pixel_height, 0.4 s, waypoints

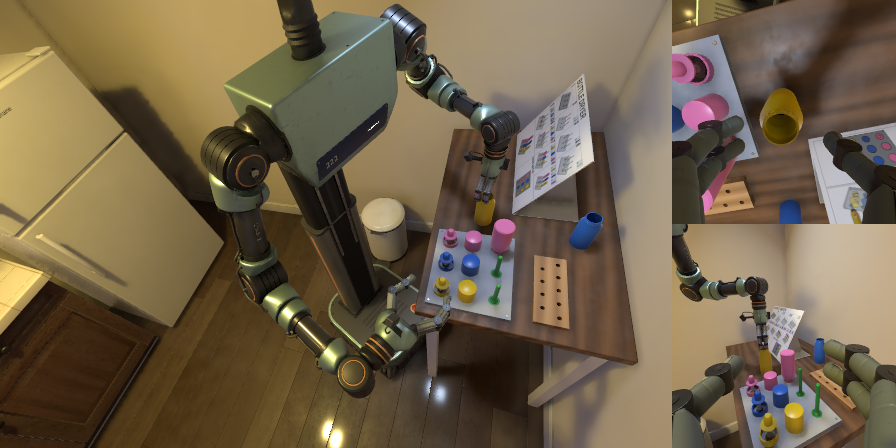R 45 693 324, 71 0 71, 71 0 -71, 73, tips 0 -46 145, 12 44 147, -12 44 146. L 295 838 718, 0 100 0, 58 0 82, 73, tips 0 45 146, 12 -45 147, -12 -45 147. Base. Camera 994, -18 77 61, 97 23 0

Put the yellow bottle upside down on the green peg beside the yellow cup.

R426291301500500500501t500500500i500500500m500500500 L484202092500501499501t500500500i500500500m500500500 B500500500
